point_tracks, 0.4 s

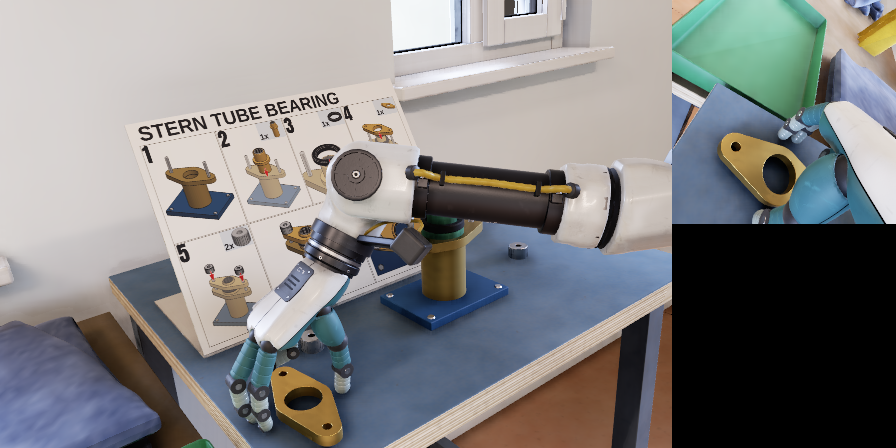R -34 175 604, 10 93 34, -88 24 -41, 77, tips 15 2 125, 24 91 126, 6 97 125, -10 40 62, -22 40 57. Base. Camera 383, -9 -93 -34
0: (286.4, 289.5, 0.563)
1: (343.1, 379.1, 0.624)
2: (256.3, 413.8, 0.584)
3: (0.015, 0.002, 0.125)
4: (0.024, 0.091, 0.126)
5: (0.006, 0.097, 0.125)
6: (-0.010, 0.040, 0.062)
7: (-0.022, 0.040, 0.057)
base: (0.000, 0.000, 0.000)

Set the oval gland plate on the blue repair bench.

0: (286.1, 284.1, 0.562)
1: (340.4, 375.3, 0.622)
2: (258.8, 407.7, 0.584)
3: (0.015, 0.004, 0.125)
4: (0.024, 0.089, 0.126)
5: (0.006, 0.089, 0.125)
6: (-0.010, 0.040, 0.065)
7: (-0.021, 0.039, 0.060)
